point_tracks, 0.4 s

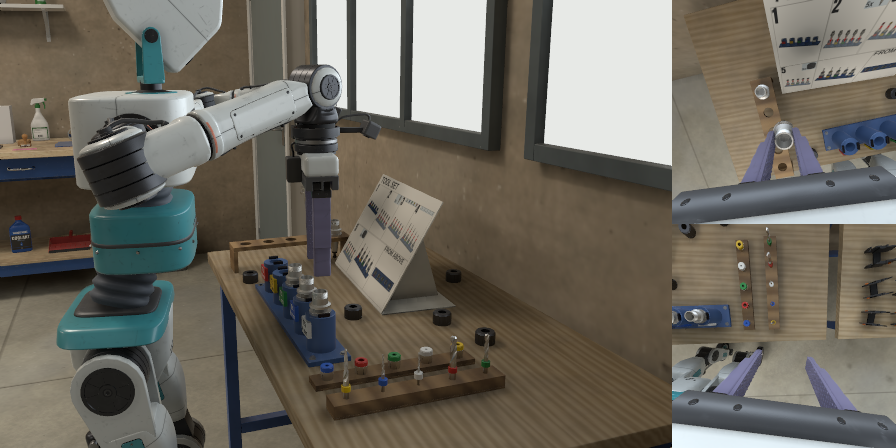R -27 53 997, 1 97 24, 15 23 -96, 80. L -78 -124 1860, 1 97 24, 25 23 -94, 31. Base. Camera 580, -1 -97 -24
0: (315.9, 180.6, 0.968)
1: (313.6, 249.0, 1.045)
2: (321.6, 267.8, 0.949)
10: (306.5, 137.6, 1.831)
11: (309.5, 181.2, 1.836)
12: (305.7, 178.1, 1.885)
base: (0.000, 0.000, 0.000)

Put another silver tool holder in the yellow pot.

0: (315.7, 180.8, 0.968)
1: (313.4, 249.2, 1.045)
2: (321.4, 268.0, 0.948)
10: (299.8, 135.7, 1.731)
11: (302.1, 180.8, 1.750)
12: (300.0, 179.6, 1.769)
